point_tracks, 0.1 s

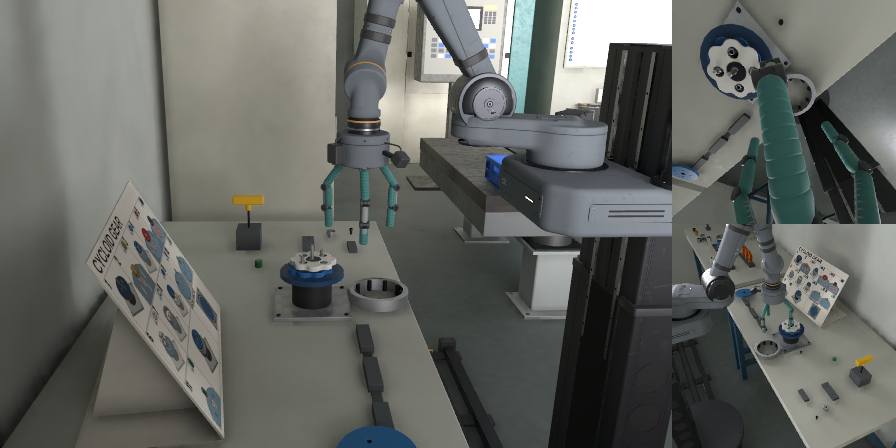R 49 16 1236, -2 95 30, -3 -30 95, 128. Base. Camera 532, 2 -95 -30
0: (361.3, 171.7, 1.199)
1: (362.5, 243.4, 1.165)
2: (357.1, 219.8, 1.306)
base: (0.000, 0.000, 0.000)

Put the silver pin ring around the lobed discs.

0: (369.3, 177.4, 1.207)
1: (366.0, 248.6, 1.172)
2: (368.2, 225.3, 1.313)
